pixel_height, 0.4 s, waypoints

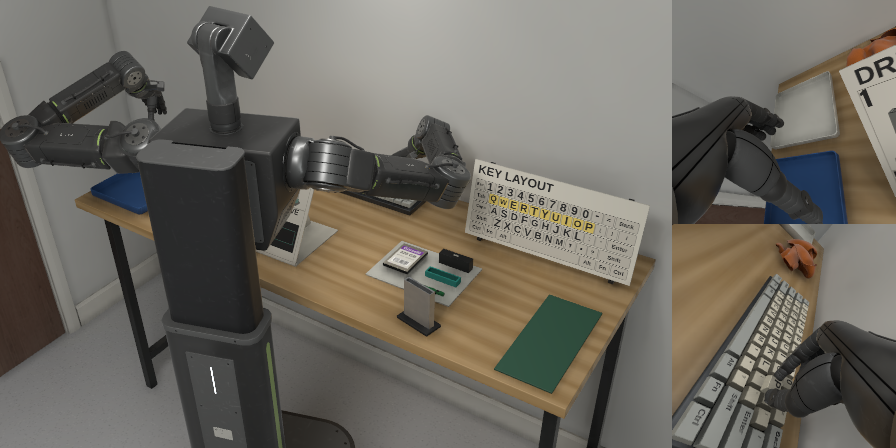R 134 1033 1810, 0 100 -1, -72 0 69, 5, tips 12 26 105, 13 50 106, 6 37 60, -8 34 53, -18 33 49. L -516 820 1823, 0 100 0, -12 0 -99, 81, tips 13 10 103, 18 -89 104, 3 -90 105, -11 -90 102, -24 -88 86. Base. Camera 1096, -2 54 84, 100 5 0

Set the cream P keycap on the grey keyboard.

R397181051501488500497t500502499i500498499m500500501r500500500l501500501 L156118276501501499500 B500500500
